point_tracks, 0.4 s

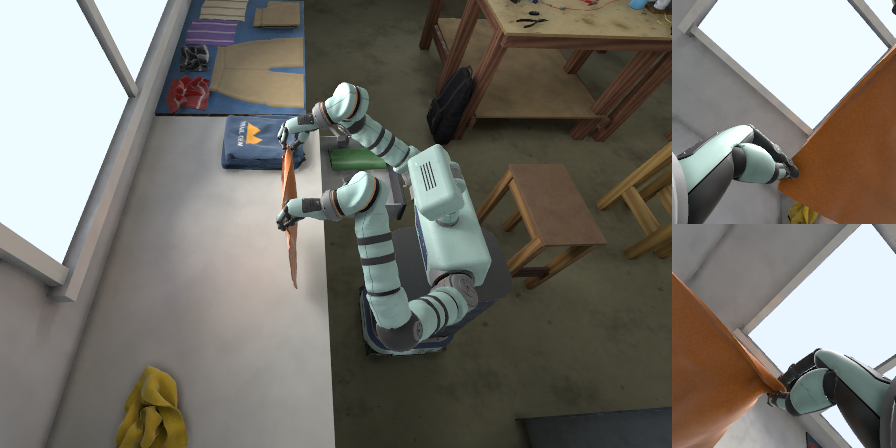R -124 -199 884, -39 51 76, -92 -15 -37, 0, tips 15 34 105, 18 45 105, 4 44 106. L -108 0 761, -46 50 73, 89 19 43, 0, tips 10 -43 103, 17 -34 102, 4 -47 108. Base. Camera 1932, 6 -53 -85
0: (302.2, 112.0, 0.792)
1: (291.2, 147.8, 0.887)
2: (283.8, 146.0, 0.880)
3: (0.015, 0.034, 0.105)
4: (0.018, 0.045, 0.105)
5: (0.004, 0.044, 0.106)
10: (308.6, 193.0, 0.673)
11: (291.4, 224.0, 0.765)
12: (283.0, 222.3, 0.757)
13: (0.010, -0.043, 0.103)
14: (0.017, -0.034, 0.102)
15: (0.004, -0.047, 0.108)
base: (0.000, 0.000, 0.000)

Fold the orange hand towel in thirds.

0: (302.2, 111.8, 0.792)
1: (291.3, 147.7, 0.887)
2: (283.9, 145.9, 0.880)
3: (0.018, 0.069, 0.084)
4: (0.016, 0.023, 0.093)
5: (0.004, 0.031, 0.098)
10: (308.7, 193.1, 0.673)
11: (291.5, 224.1, 0.765)
12: (283.1, 222.4, 0.757)
13: (0.017, -0.073, 0.084)
14: (0.015, -0.019, 0.092)
15: (0.004, -0.028, 0.097)
